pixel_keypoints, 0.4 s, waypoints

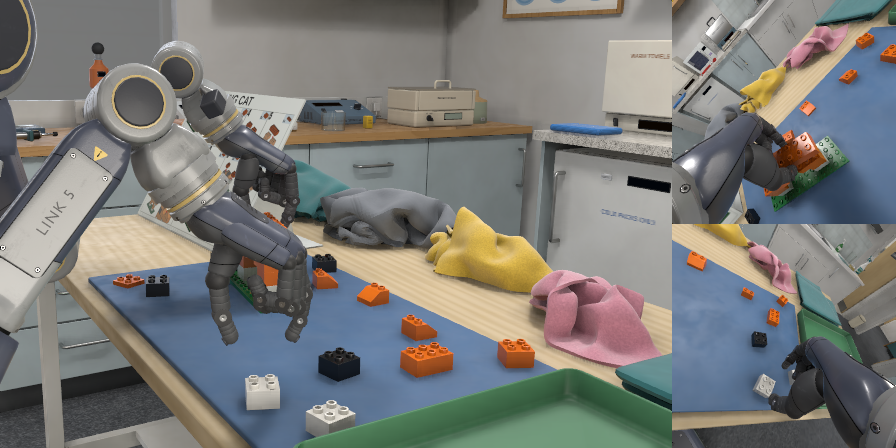R -70 100 720, -2 98 22, 99 -1 16, 27, tips 15 18 124, 15 76 125, 6 44 75, -10 40 66, -22 39 60. L -93 -1 1043, -1 98 22, -95 6 -31, 16, tips 15 -25 124, 15 -67 126, 7 -44 63, -10 -43 56, -22 -42 50. Base. Camera 338, 2 -98 -22

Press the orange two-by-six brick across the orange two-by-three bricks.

R426471500399657499452654500t500499500i500500500m500500500r499500500l500499500 L426370519419498520433497518t501490498i501511497m500500500r500501500l501501501 B500500500
